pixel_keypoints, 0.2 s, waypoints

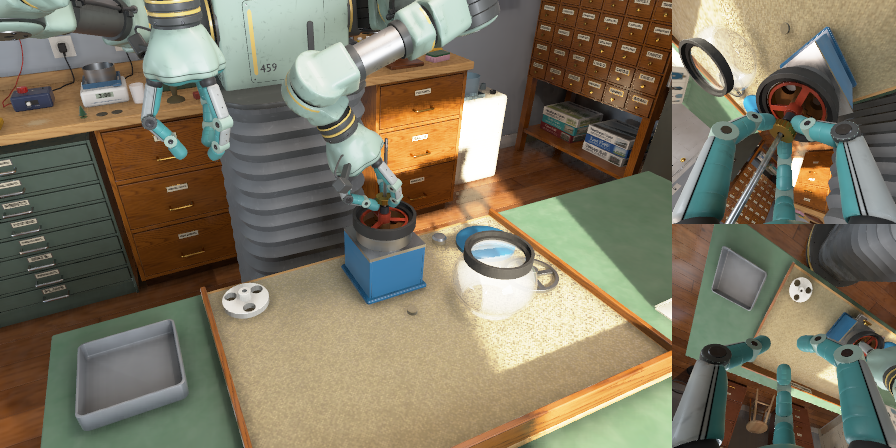R -178 -104 640, 3 84 55, 92 -23 31, 36, tips 0 -26 147, 22 13 147, -22 13 147. L 81 -45 841, 48 66 58, -84 54 8, 23, tips 0 18 145, 18 -10 146, -18 -9 146. Base. Camera 1393, -3 -84 -55

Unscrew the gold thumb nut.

R346240501342386499388373501i500500500m500500500 L533396454543471485549451503t500491496i484508491m515508492 B500499500
